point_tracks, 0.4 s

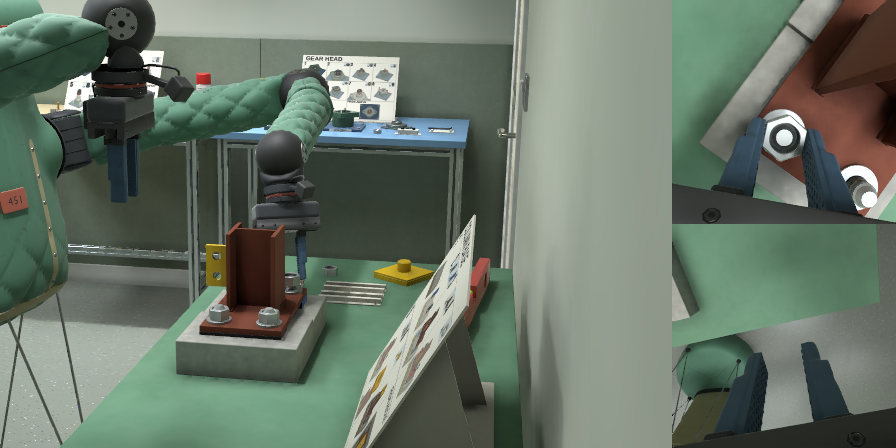R -267 -43 1249, -2 97 25, -15 24 -96, 28. L -79 85 1699, 8 99 -11, -96 5 -26, 30. Camera 602, 2 -97 -24
0: (120.3, 93.9, 1.219)
1: (130.5, 184.9, 1.272)
2: (116.9, 192.8, 1.226)
10: (283.8, 203.8, 1.713)
11: (275.2, 273.5, 1.692)
12: (303.3, 271.7, 1.705)

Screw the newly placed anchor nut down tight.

0: (120.4, 93.8, 1.220)
1: (130.6, 184.9, 1.272)
2: (117.0, 192.8, 1.226)
10: (293.3, 204.1, 1.715)
11: (277.2, 272.5, 1.701)
12: (303.6, 273.4, 1.698)
